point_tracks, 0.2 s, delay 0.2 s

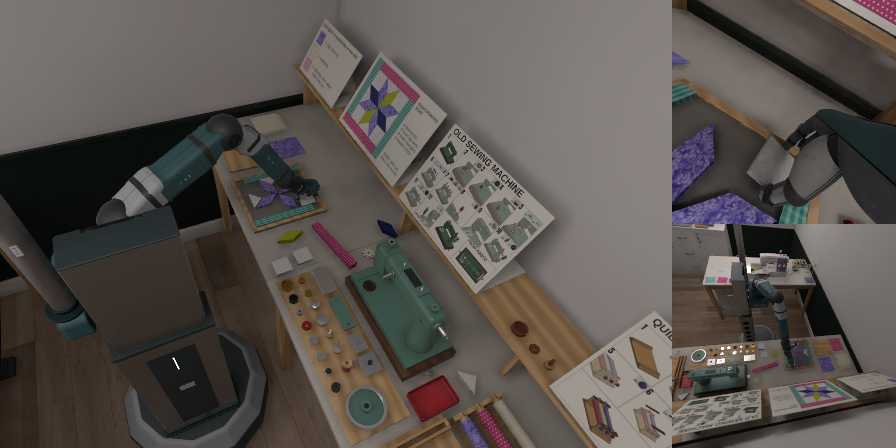R -116 -108 1695, -18 46 87, 89 -29 34, 36, tips 15 11 125, 15 82 126, 7 44 69. Base. Camera 1247, 7 -66 -75
0: (309.4, 179.0, 1.591)
1: (298.9, 197.6, 1.686)
2: (312.0, 193.7, 1.705)
3: (0.015, 0.011, 0.125)
4: (0.015, 0.082, 0.126)
5: (0.007, 0.044, 0.069)
base: (0.000, 0.000, 0.000)

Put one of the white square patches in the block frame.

0: (308.9, 179.8, 1.596)
1: (300.1, 197.7, 1.694)
2: (309.8, 194.9, 1.708)
3: (0.015, 0.014, 0.124)
4: (0.015, 0.078, 0.126)
